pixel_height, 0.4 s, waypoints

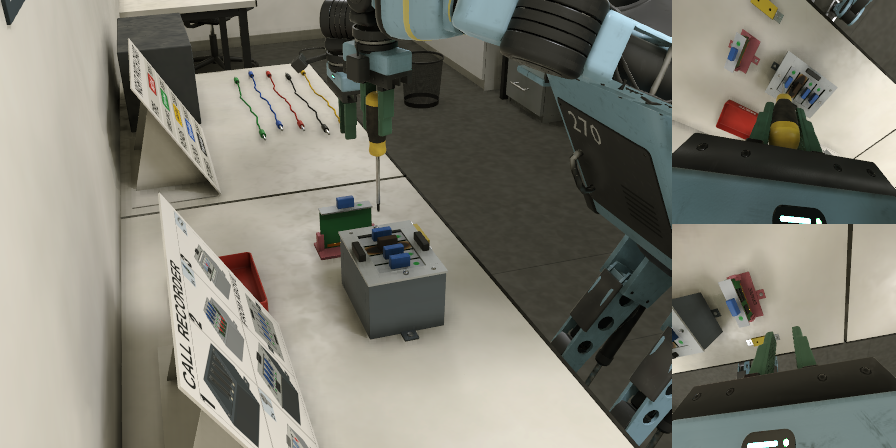R 5 502 1297, 1 100 0, -26 0 97, 24. L 49 404 1062, 0 100 0, 57 0 -82, 29. Base. Camera 702, -2 48 88, 100 4 0

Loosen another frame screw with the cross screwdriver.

R347129200500500500500 L382127302500567500471 B500500500
